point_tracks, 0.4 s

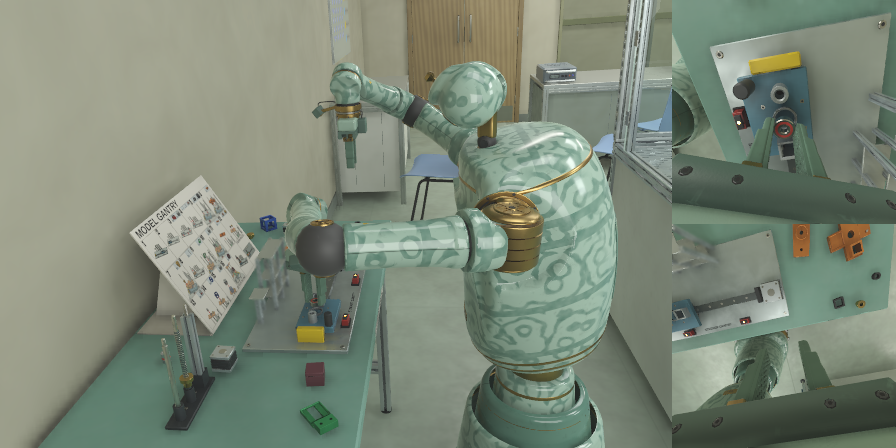R 42 -167 1492, 7 93 37, 14 -38 92, 36. L -48 169 1281, 7 92 37, -85 -13 50, 24. Base. Camera 704, -8 -92 -37
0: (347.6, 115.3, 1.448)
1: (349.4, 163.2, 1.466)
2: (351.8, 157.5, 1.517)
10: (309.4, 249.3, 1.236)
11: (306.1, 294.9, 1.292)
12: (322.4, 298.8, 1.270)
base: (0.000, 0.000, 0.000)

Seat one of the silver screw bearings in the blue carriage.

0: (347.6, 115.4, 1.448)
1: (349.4, 163.3, 1.466)
2: (351.8, 157.5, 1.517)
10: (309.5, 252.2, 1.239)
11: (307.9, 298.0, 1.293)
12: (320.5, 301.1, 1.276)
